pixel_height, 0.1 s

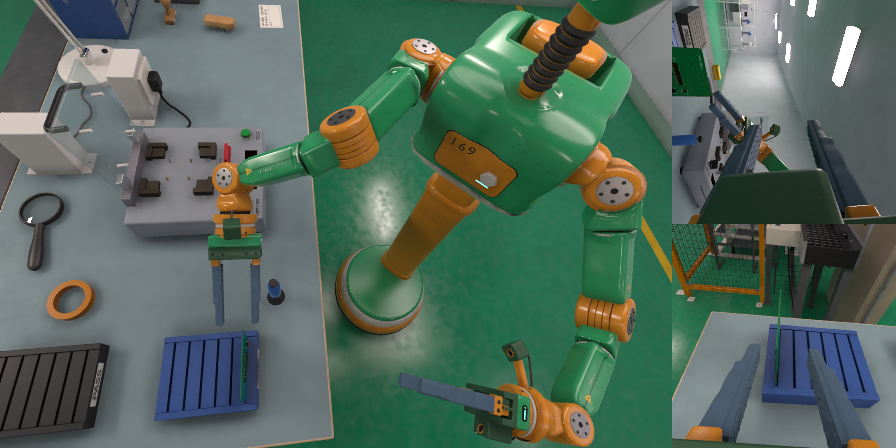R -105 584 119, 6 49 -87, -100 -1 -8, 45. L 156 472 14, -96 -18 21, 15 -98 -16, 45. Camera 719, 9 88 46, 99 -10 0

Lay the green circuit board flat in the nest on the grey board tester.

R237312129500500500500 L416383246
